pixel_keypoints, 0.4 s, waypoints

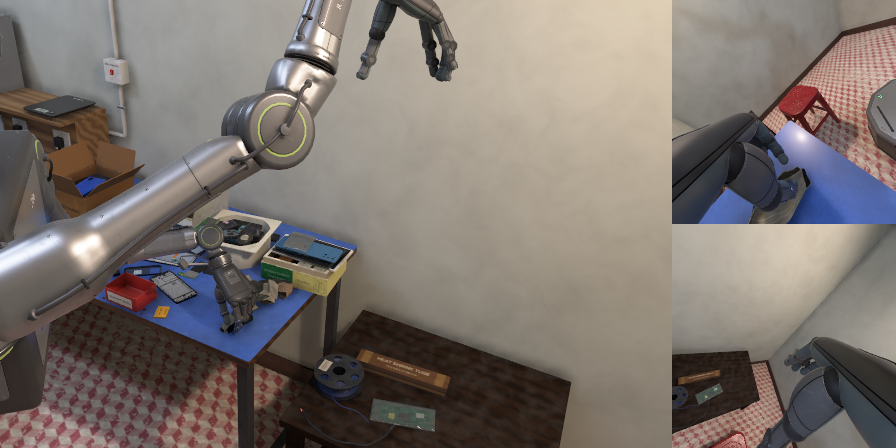R 110 -260 978, -7 88 48, 94 -10 32, 114, tips 18 -13 147, 25 124 148, 5 125 149, -15 125 145, -33 123 122. L -286 274 1592, -6 88 48, -71 -37 60, 13, tips 18 -34 148, 18 -77 149, 8 -52 88, -12 -48 78, -26 -47 71. Camera 1054, 7 -87 -48

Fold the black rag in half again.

R573158500527270500599269500 L395587504393637503397644505t501492499i501509498m500500499r500500500l500500499
